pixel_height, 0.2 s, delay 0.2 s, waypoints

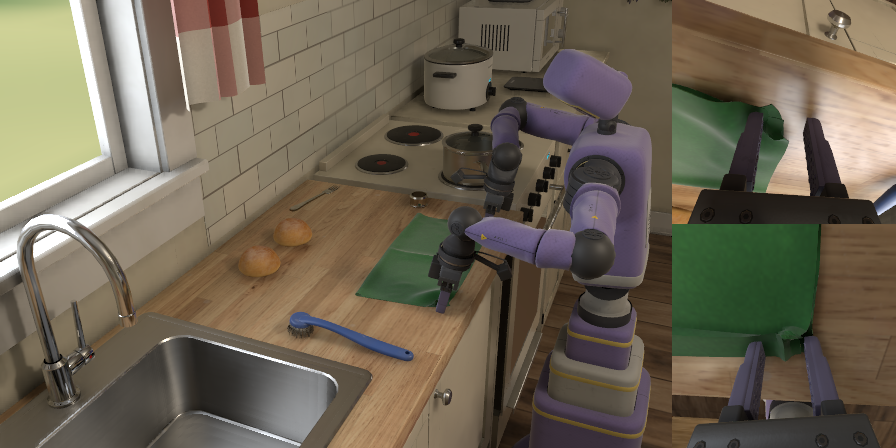R 326 743 1468, -19 98 6, 28 0 96, 31. L 176 743 1141, -20 98 6, -28 0 -96, 31. Camera 759, -2 44 90, 100 5 0

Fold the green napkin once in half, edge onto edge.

R486223017500500500500 L442300016500500500500
